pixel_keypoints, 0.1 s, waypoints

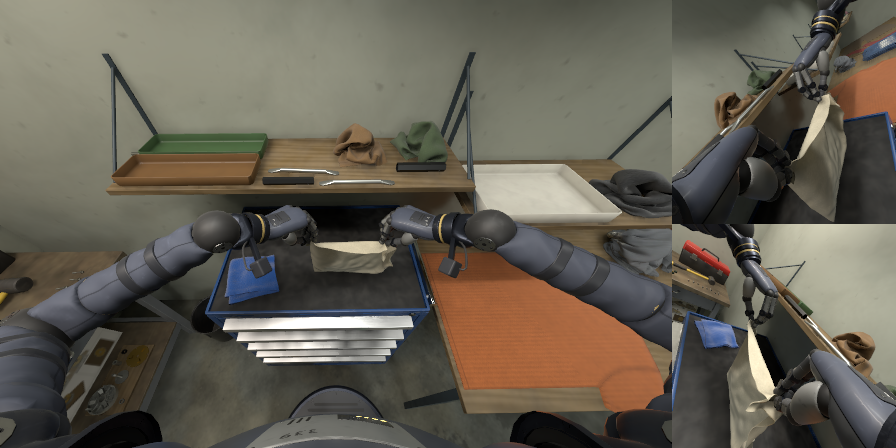R 126 42 558, -27 46 84, -74 -66 12, 0, tips 14 40 124, 21 53 126, 4 52 125, -13 47 122, -28 49 109. L -69 40 559, 26 46 85, -72 68 -14, 0, tips 15 -46 121, 22 -58 126, 4 -51 123, -12 -51 122, -28 -53 109. Base. Head 0 49. Camera 1650, 0 -66 -75

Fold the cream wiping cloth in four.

R586468408557512427550503426t503521491i499485494m500494497r500500500l500500500 L444468408466513426475501425t502488495i499514495m500501499r500501500l500500500 B500500500 E500496
